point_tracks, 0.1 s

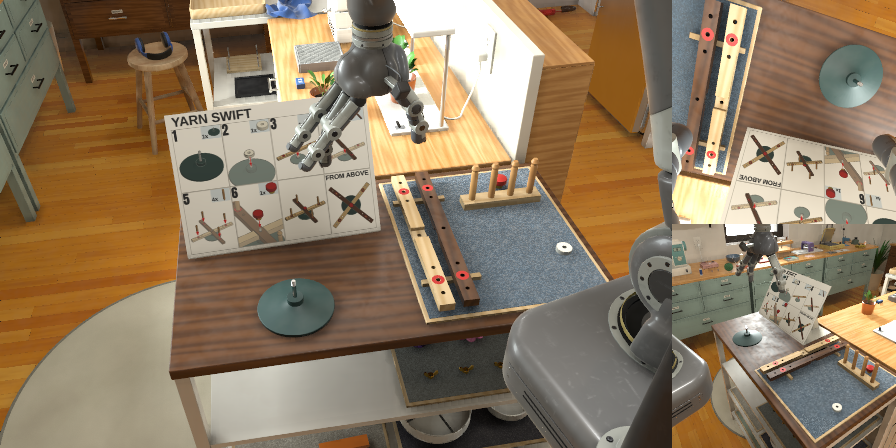R 60 -133 1020, 4 77 64, -93 26 -26, 146, tips 0 -86 177, 30 125 157, 0 83 179, -30 125 157. Base. Camera 885, -4 -77 -64
0: (371.2, 75.0, 0.944)
1: (416.0, 131.1, 1.042)
2: (324.3, 153.7, 0.998)
3: (0.000, -0.086, 0.177)
4: (0.030, 0.125, 0.157)
5: (0.000, 0.083, 0.179)
6: (-0.030, 0.125, 0.157)
base: (0.000, 0.000, 0.000)

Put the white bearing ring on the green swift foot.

0: (388.7, 83.9, 0.961)
1: (426.9, 139.5, 1.056)
2: (346.2, 159.4, 1.018)
3: (0.000, -0.077, 0.176)
4: (0.030, 0.124, 0.156)
5: (0.000, 0.073, 0.178)
6: (-0.030, 0.124, 0.156)
